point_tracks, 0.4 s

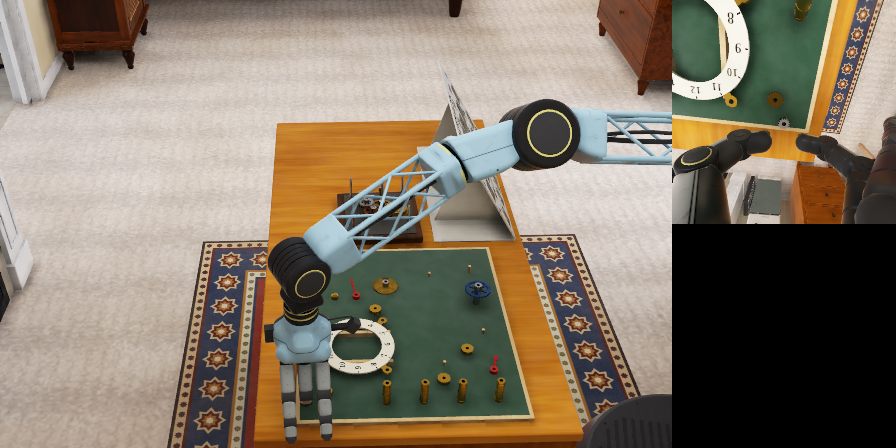R -57 293 1495, 1 79 61, 9 61 -79, 28, tips 0 -27 158, 30 124 157, 0 24 160, -30 124 157. Camera 1205, -1 -79 -61
0: (301.4, 336.6, 1.422)
1: (302.9, 373.0, 1.514)
2: (304.5, 393.0, 1.476)
3: (0.000, -0.027, 0.158)
4: (0.030, 0.124, 0.157)
5: (0.000, 0.024, 0.160)
6: (-0.030, 0.124, 0.157)

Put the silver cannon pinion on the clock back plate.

0: (301.4, 348.0, 1.438)
1: (302.8, 383.4, 1.530)
2: (304.4, 403.3, 1.492)
4: (0.030, 0.123, 0.158)
5: (0.000, 0.025, 0.160)
